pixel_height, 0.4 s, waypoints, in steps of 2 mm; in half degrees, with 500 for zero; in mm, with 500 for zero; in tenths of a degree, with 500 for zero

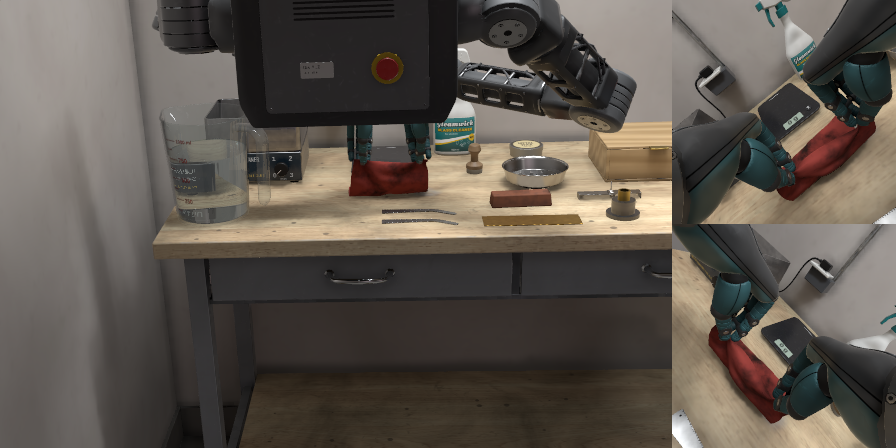R 152 625 2012, 0 100 0, -31 0 95, 0, tips 14 38 124, 21 49 125, 4 49 125, -13 47 122. L 34 623 2016, 0 100 0, -15 0 -99, 0, tips 15 -39 125, 22 -52 126, 4 -49 126, -13 -47 121. Base. Camera 1622, -2 36 93, 100 4 0

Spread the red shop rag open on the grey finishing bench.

R417181475500500500500t502511496i499493498m500499499r500500500 L364182477500500500500t501485495i498510496m500505497r500500500 B500500500
